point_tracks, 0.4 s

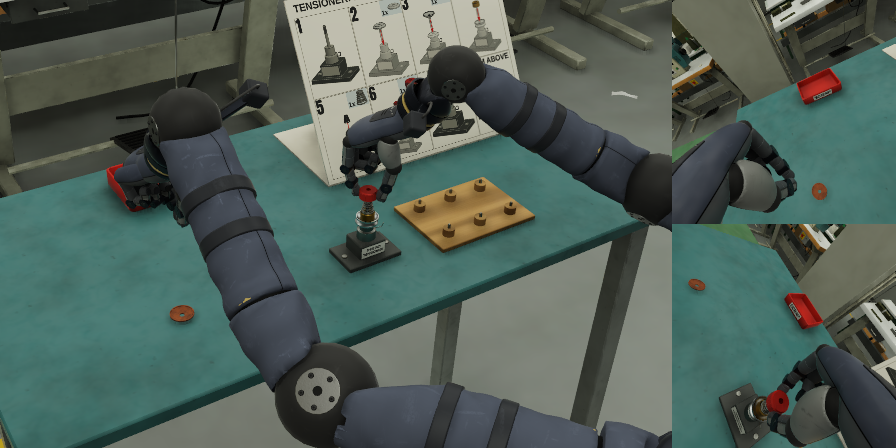R 46 -49 1351, -2 82 58, -92 -24 31, 11, tips 15 28 125, 16 64 126, 7 44 71, -9 41 64, -21 41 57. L -192 -13 1168, 10 74 67, 67 45 -59, 0, tips 15 -40 124, 17 -51 125, 7 -44 68, -10 -41 61, -22 -40 55. Base. Camera 852, 3 -82 -58
0: (371.6, 113.5, 1.282)
1: (377.9, 191.1, 1.346)
2: (357.6, 186.0, 1.356)
3: (0.015, 0.028, 0.125)
4: (0.016, 0.064, 0.126)
5: (0.007, 0.044, 0.071)
6: (-0.009, 0.041, 0.064)
7: (-0.021, 0.041, 0.057)
10: (155.1, 133.9, 1.087)
11: (182.1, 216.1, 1.162)
12: (172.7, 208.9, 1.174)
13: (0.015, -0.040, 0.124)
14: (0.017, -0.051, 0.125)
15: (0.007, -0.044, 0.068)
16: (-0.010, -0.041, 0.061)
17: (-0.022, -0.040, 0.055)
base: (0.000, 0.000, 0.000)

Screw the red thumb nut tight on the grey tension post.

0: (371.8, 113.0, 1.281)
1: (380.4, 191.4, 1.344)
2: (355.3, 185.1, 1.356)
3: (0.016, 0.023, 0.125)
4: (0.016, 0.069, 0.126)
10: (155.2, 133.9, 1.087)
11: (182.3, 216.1, 1.162)
12: (172.7, 208.8, 1.174)
13: (0.016, -0.044, 0.123)
14: (0.018, -0.047, 0.124)
16: (-0.010, -0.041, 0.062)
17: (-0.021, -0.040, 0.055)
